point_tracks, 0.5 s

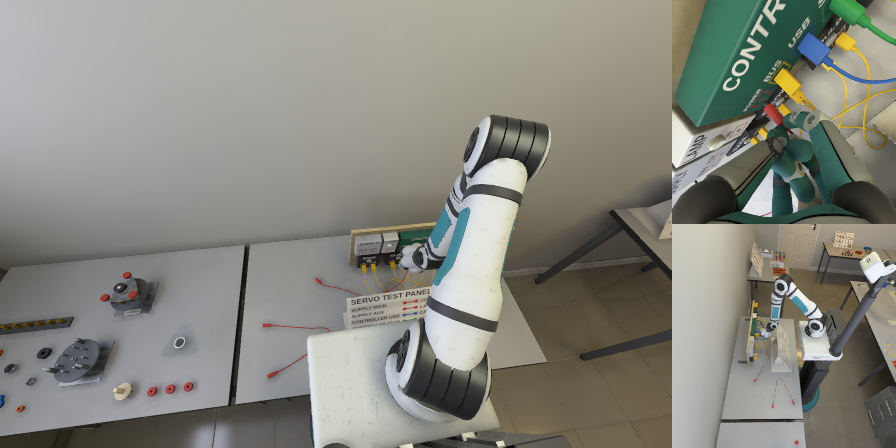R 273 133 1021, -4 14 99, -18 97 -15, 16, tips 0 32 87, 11 -3 145, -8 -8 125, -5 -1 140, 18 4 102. Base. Camera 1875, 0 -60 -80
0: (416.6, 257.0, 0.903)
1: (406.5, 252.9, 1.024)
2: (405.2, 262.2, 1.019)
3: (0.000, 0.032, 0.087)
4: (0.011, -0.003, 0.145)
5: (-0.008, -0.008, 0.125)
6: (-0.005, -0.001, 0.140)
7: (0.018, 0.004, 0.102)
base: (0.000, 0.000, 0.000)

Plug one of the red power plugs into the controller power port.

0: (416.2, 255.4, 0.906)
1: (406.4, 250.2, 1.029)
2: (404.7, 262.2, 1.022)
3: (0.000, 0.028, 0.100)
4: (-0.007, 0.003, 0.132)
5: (-0.013, -0.018, 0.110)
6: (0.012, -0.009, 0.126)
7: (0.020, 0.006, 0.093)
